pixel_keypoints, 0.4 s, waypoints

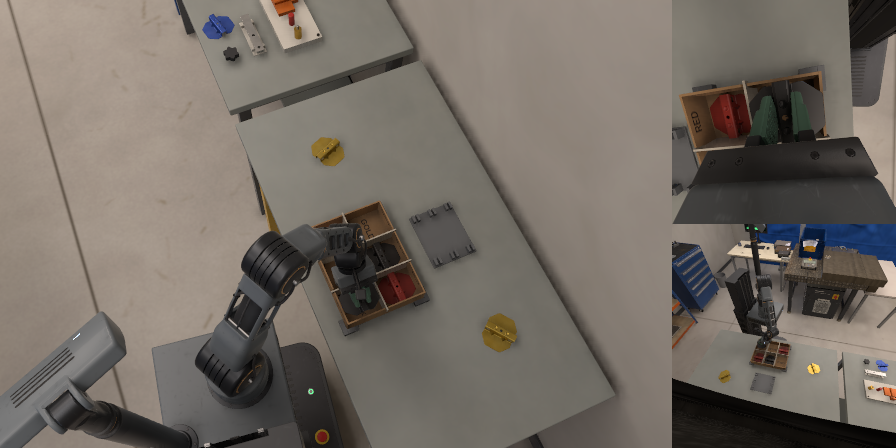R 62 184 1577, 22 80 56, -92 36 -16, 20. Base. Camera 1613, 2 -39 -92

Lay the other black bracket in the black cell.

R514553503527605502519610504 B500500500
